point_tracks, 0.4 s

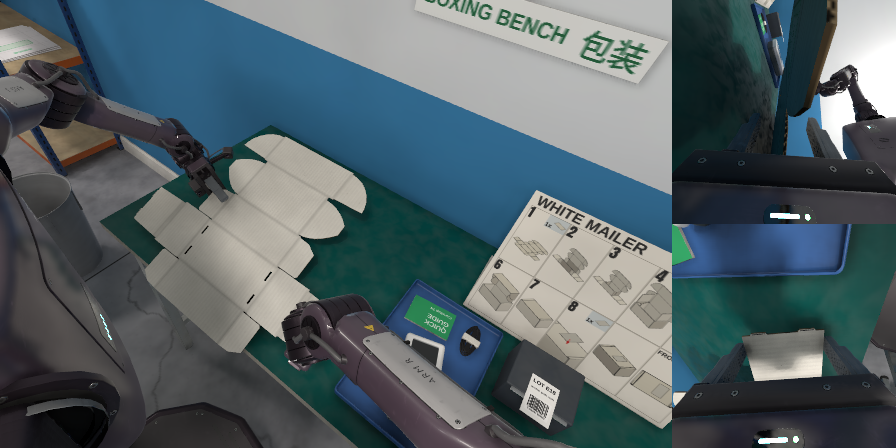R -31 216 713, 3 29 96, -58 78 -21, 102. L -262 -48 881, 63 65 -42, -10 -46 -88, 60. Base. Camera 732, 9 -67 -74
0: (313.4, 333.6, 0.598)
1: (337.0, 307.4, 0.726)
2: (300.1, 360.2, 0.700)
10: (203.0, 173.5, 0.931)
11: (220.5, 194.2, 0.846)
12: (232.6, 211.2, 0.916)
base: (0.000, 0.000, 0.000)

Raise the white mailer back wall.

0: (313.3, 333.7, 0.598)
1: (336.4, 308.5, 0.725)
2: (301.1, 358.6, 0.701)
10: (203.9, 174.9, 0.928)
11: (221.7, 195.8, 0.843)
12: (233.7, 212.7, 0.913)
